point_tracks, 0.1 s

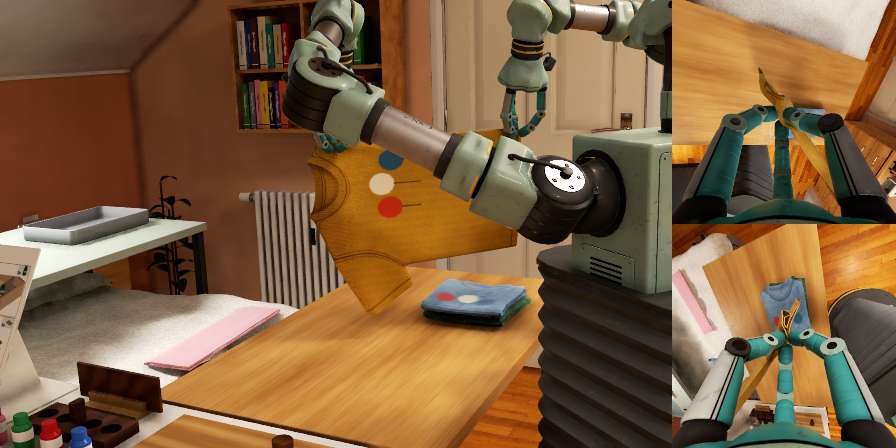R 360 -191 1611, -2 87 49, 26 48 -84, 6, tips 0 -7 146, 9 8 147, -10 8 147. L -5 -153 1521, -3 87 49, -26 -48 84, 7, tips 0 7 145, 10 -9 147, -10 -9 147. Base. Camera 558, -5 -98 -21
0: (523.2, 69.5, 1.552)
1: (512.3, 125.1, 1.621)
2: (518.1, 130.0, 1.600)
3: (0.000, -0.007, 0.146)
4: (0.009, 0.008, 0.147)
5: (-0.010, 0.008, 0.147)
10: (334.3, 81.2, 1.462)
11: (330.4, 139.4, 1.532)
12: (334.0, 145.0, 1.509)
13: (0.000, 0.007, 0.145)
14: (0.010, -0.009, 0.147)
15: (-0.010, -0.009, 0.147)
base: (0.000, 0.000, 0.000)

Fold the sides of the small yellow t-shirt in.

0: (526.4, 67.1, 1.572)
1: (513.8, 121.8, 1.641)
2: (518.7, 125.7, 1.625)
3: (0.000, -0.001, 0.142)
4: (0.011, 0.006, 0.147)
5: (-0.011, 0.006, 0.147)
10: (344.0, 78.8, 1.460)
11: (338.1, 137.2, 1.528)
12: (341.6, 141.6, 1.512)
13: (0.000, 0.002, 0.143)
14: (0.010, -0.006, 0.147)
15: (-0.010, -0.006, 0.147)
